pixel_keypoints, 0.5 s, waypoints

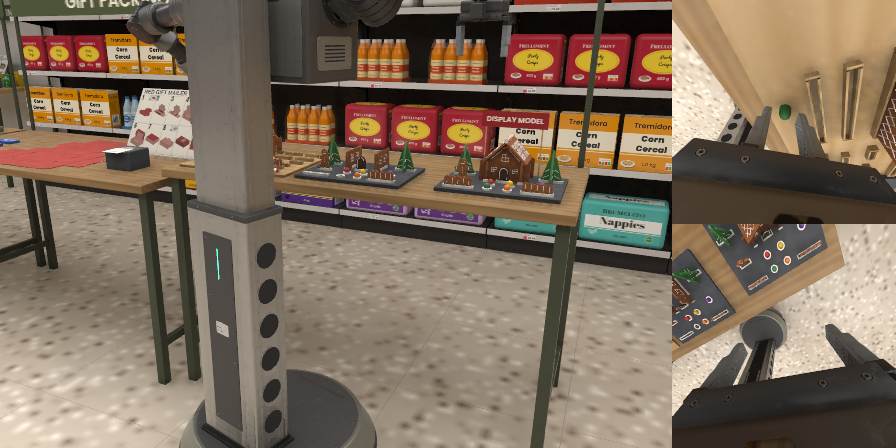R 366 -433 1477, 0 95 31, 76 20 -62, 110. L -414 -231 2013, 15 98 9, 82 -18 54, 34. Base. Camera 1285, 0 -95 -31

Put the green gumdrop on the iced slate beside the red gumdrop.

R647166500 L374351501387402501373405501 B500500500
